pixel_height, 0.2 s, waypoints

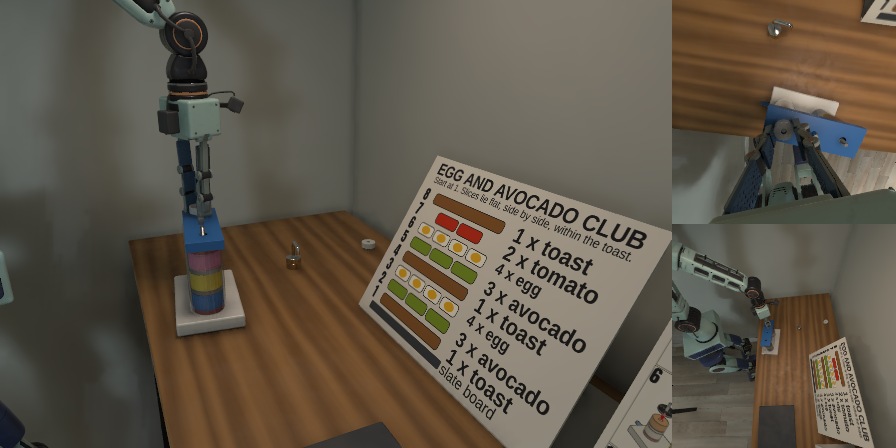R -245 270 860, -1 100 0, 73 1 -68, 30. Base. Camera 452, 0 34 94, 100 -1 0

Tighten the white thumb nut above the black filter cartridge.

R197202182499552500488 B500500500
